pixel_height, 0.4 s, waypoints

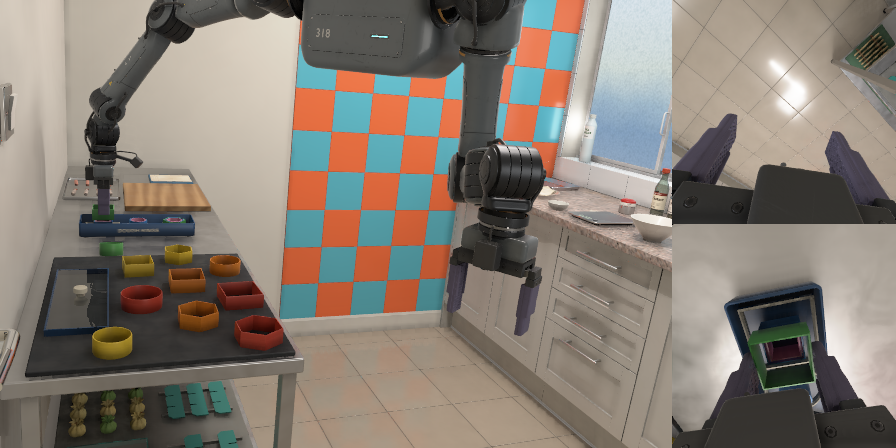R -599 451 1649, 0 100 0, -32 0 95, 55. L 249 334 825, 0 100 0, -79 0 61, 94. Base. Camera 524, 2 26 97, 100 -9 0

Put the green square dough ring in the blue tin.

R103210063500500500497 B500500500
